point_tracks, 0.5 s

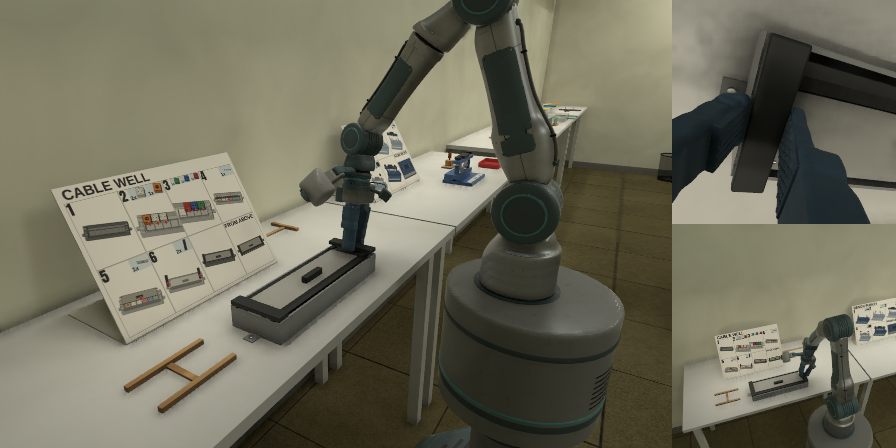R 32 50 1063, -11 98 17, -52 8 -85, 25. Base. Camera 469, 0 -94 -34
0: (354.3, 194.3, 1.043)
1: (352.9, 242.6, 1.082)
2: (343.7, 245.0, 1.044)
base: (0.000, 0.000, 0.000)

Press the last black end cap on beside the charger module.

0: (354.4, 198.1, 1.047)
1: (351.5, 246.6, 1.079)
2: (345.4, 248.2, 1.054)
